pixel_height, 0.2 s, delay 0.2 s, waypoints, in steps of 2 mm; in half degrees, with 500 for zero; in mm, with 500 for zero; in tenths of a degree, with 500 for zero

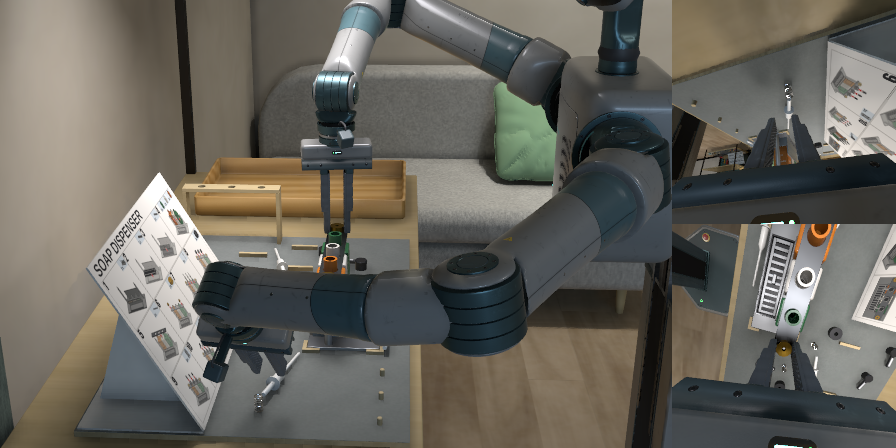R -3 672 1704, 0 100 0, -100 0 -6, 26. L -107 734 1287, 15 76 63, -97 0 23, 27. Base. Camera 1661, 0 37 93, 100 1 0

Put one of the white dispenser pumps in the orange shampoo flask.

R336224495500500500505 L268364464500501500500 B500500500
